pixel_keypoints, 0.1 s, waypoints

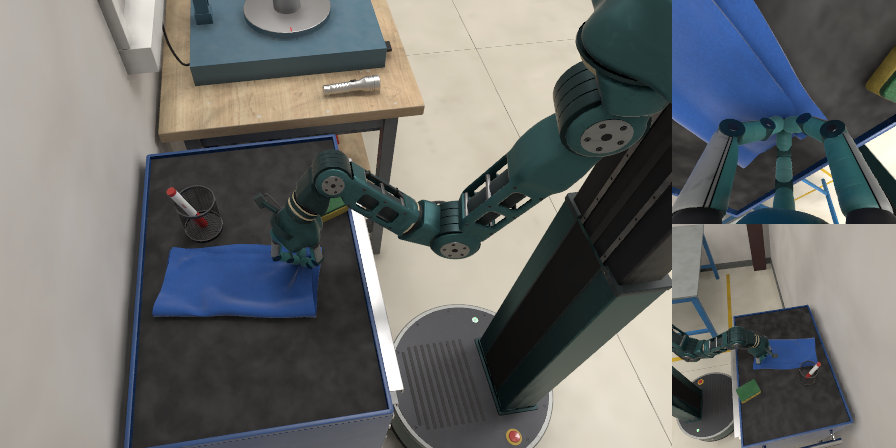R -73 69 1037, 0 57 82, 93 -31 22, 1, tips 0 -9 148, 6 4 148, -9 5 148. Camera 927, 0 -57 -82

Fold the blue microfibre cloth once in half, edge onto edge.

R458484474453542474471532478t500519487i475486479m527485479
